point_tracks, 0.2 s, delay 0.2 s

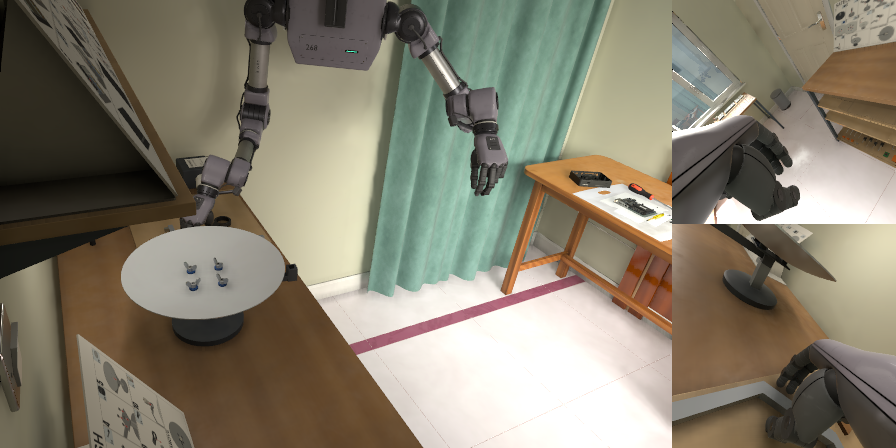R -400 54 1494, -11 89 45, -35 39 -85, 37, tips 15 21 124, 23 73 126, 5 73 125, -11 40 66, -27 38 60. L 371 -96 1326, -9 86 50, -15 -51 85, 23, tips 15 -28 124, 22 -66 125, 5 -65 125, -11 -40 66, -27 -38 60. Base. Camera 857, 9 -86 -50
0: (199.3, 204.8, 1.440)
1: (205.4, 237.3, 1.519)
2: (194.3, 245.5, 1.470)
3: (0.015, 0.021, 0.124)
4: (0.023, 0.073, 0.126)
5: (0.005, 0.073, 0.125)
6: (-0.011, 0.040, 0.066)
7: (-0.027, 0.038, 0.060)
10: (487.0, 143.7, 1.266)
11: (473.0, 183.0, 1.344)
12: (479.4, 190.3, 1.308)
13: (0.015, -0.028, 0.124)
14: (0.022, -0.066, 0.125)
15: (0.005, -0.065, 0.125)
16: (-0.011, -0.040, 0.066)
17: (-0.027, -0.038, 0.060)
base: (0.000, 0.000, 0.000)

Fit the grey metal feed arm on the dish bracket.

0: (199.7, 205.6, 1.442)
1: (205.1, 238.4, 1.519)
2: (194.9, 246.0, 1.474)
3: (0.015, 0.023, 0.124)
4: (0.022, 0.068, 0.126)
5: (0.005, 0.070, 0.125)
6: (-0.011, 0.040, 0.067)
10: (487.0, 143.7, 1.266)
11: (473.0, 183.0, 1.344)
12: (479.4, 190.4, 1.307)
16: (-0.012, -0.040, 0.066)
